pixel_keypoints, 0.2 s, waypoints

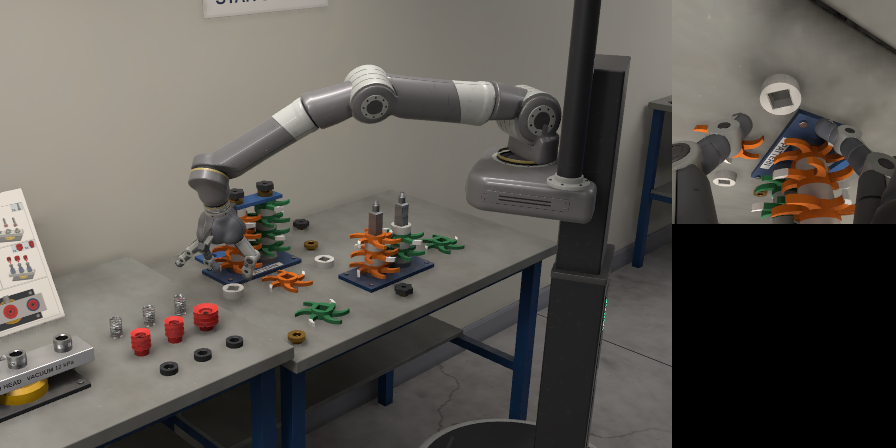R -255 107 2069, 9 79 61, -92 -18 36, 65, tips 0 -45 176, 30 124 157, 0 43 178, -30 122 159. Base. Camera 903, 1 -94 -35

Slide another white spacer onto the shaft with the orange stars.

R386508500411571499379560501t500500500i500500500r500503497 B500500500
